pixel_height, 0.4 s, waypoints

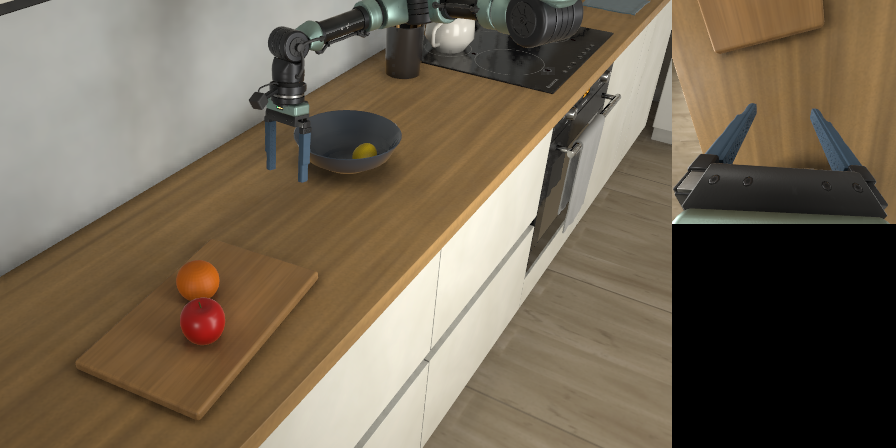R -95 715 1237, -4 98 -18, -73 10 68, 80. Camera 845, 0 56 83, 100 0 0

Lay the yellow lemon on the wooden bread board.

R322137131503478492500
